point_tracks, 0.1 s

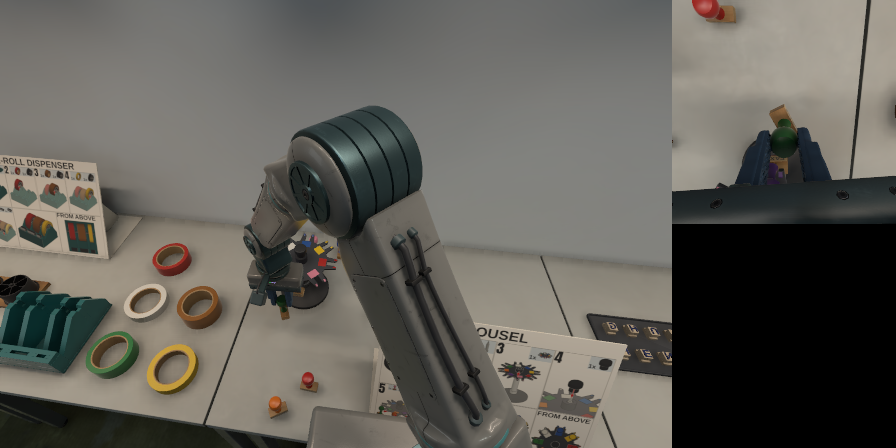R -128 179 762, 0 70 71, -100 -7 7, 26. Base. Camera 812, 0 -70 -71
0: (273.9, 268.3, 0.676)
1: (290.4, 299.9, 0.760)
2: (271.3, 298.3, 0.763)
base: (0.000, 0.000, 0.000)

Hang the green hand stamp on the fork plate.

0: (254.9, 252.2, 0.690)
1: (267.7, 284.7, 0.774)
2: (260.1, 282.9, 0.778)
